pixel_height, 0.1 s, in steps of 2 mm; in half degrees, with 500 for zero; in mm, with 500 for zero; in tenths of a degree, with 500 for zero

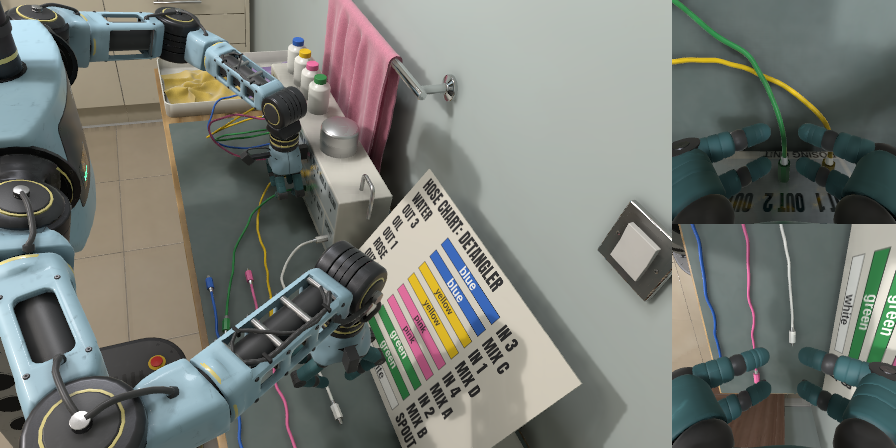R 65 679 385, 0 100 0, 94 0 34, 24, tips 19 -20 109, 19 20 109, -19 20 109, -19 -20 109. L -37 758 869, 3 100 1, -32 0 95, 23, tips 19 20 109, 19 -19 109, -19 -20 109, -19 19 109. Base. Camera 1590, 7 69 72, 99 -10 0

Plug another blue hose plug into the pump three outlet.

R330372455500500500500t500500500i500501499m500500500r500499499 L279189421500500500499t500500500i500500500m500500500r500500500
